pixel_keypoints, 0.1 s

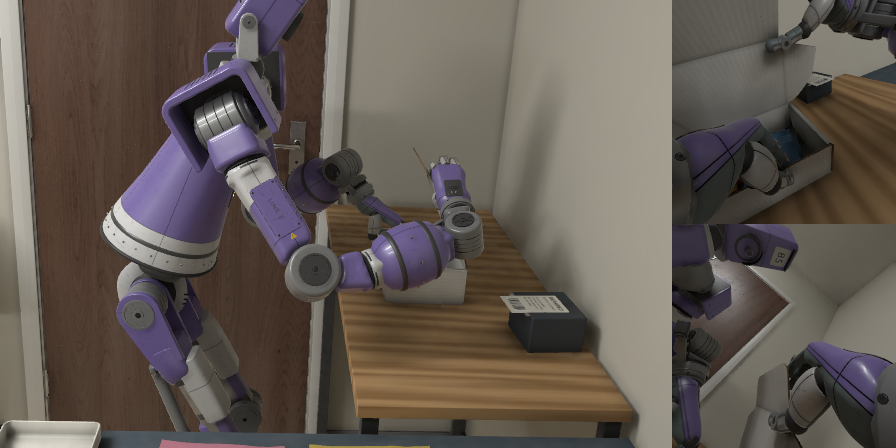R 208 -78 1751, -3 3 100, -5 -100 2, 41, tips 14 18 124, 21 75 125, 4 75 125, -12 76 121. L 106 75 1845, -6 100 -1, -100 -6 1, 0, tips 15 -39 124, 20 -52 124, 3 -51 125, -13 -50 122. Base. Camera 748, 6 -94 -33

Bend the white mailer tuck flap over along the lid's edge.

R610433499600460499599420499t500500500i500499500m500500500r500500500 L547467499540548499549549500t502478491i500510496m501507496r501503499 B500500500
